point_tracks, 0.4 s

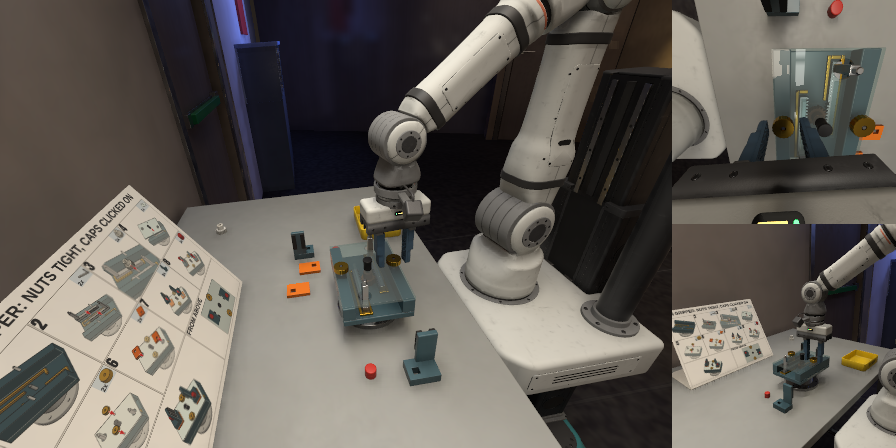R 107 62 589, 7 86 51, -97 17 -15, 39. Base. Camera 474, -6 -86 -51
0: (393.8, 198.6, 0.528)
1: (407.0, 253.2, 0.594)
2: (377.0, 259.0, 0.585)
base: (0.000, 0.000, 0.000)

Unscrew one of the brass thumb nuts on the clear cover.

0: (394.4, 198.4, 0.529)
1: (398.1, 256.0, 0.588)
2: (387.1, 256.0, 0.591)
